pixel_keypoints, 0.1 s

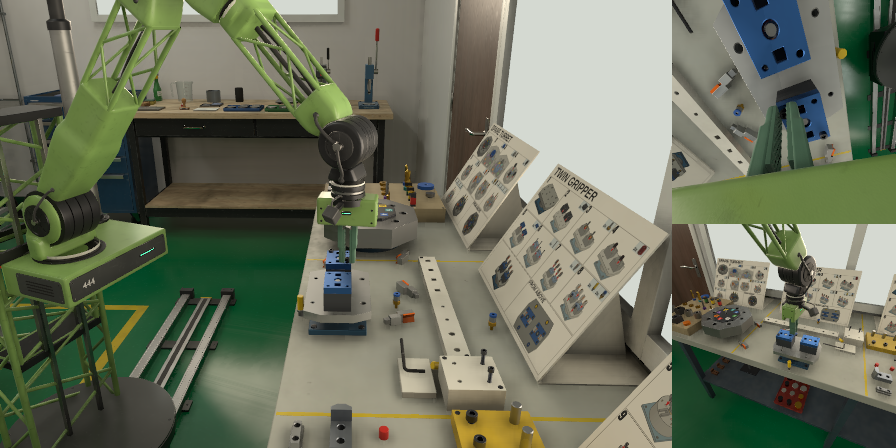R 22 77 1009, 0 94 35, -99 -5 13, 9. Camera 535, 0 -94 -35

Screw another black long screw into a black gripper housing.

R512470502515558499506554505
